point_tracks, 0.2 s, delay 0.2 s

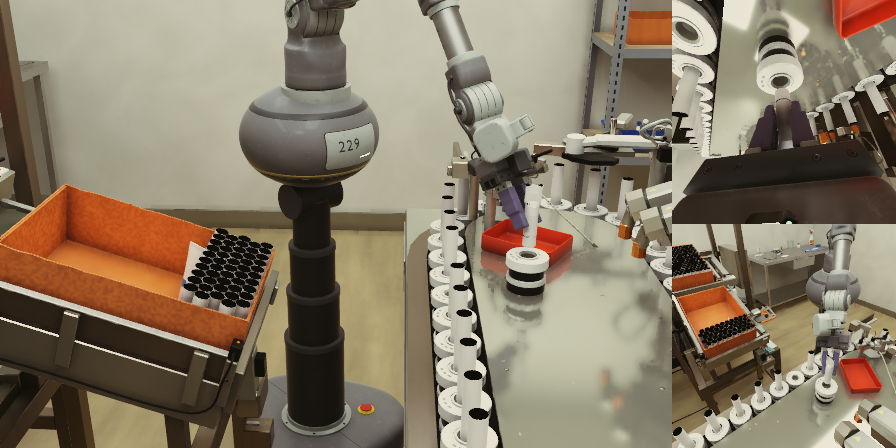R 332 -6 1369, 35 93 -14, 82 -23 53, 22. Camera 641, -1 -93 -38
0: (499.6, 156.3, 1.386)
1: (517.0, 222.0, 1.358)
2: (533.6, 216.6, 1.380)

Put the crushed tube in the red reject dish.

0: (500.3, 152.7, 1.396)
1: (524.4, 216.2, 1.376)
2: (534.8, 211.3, 1.397)
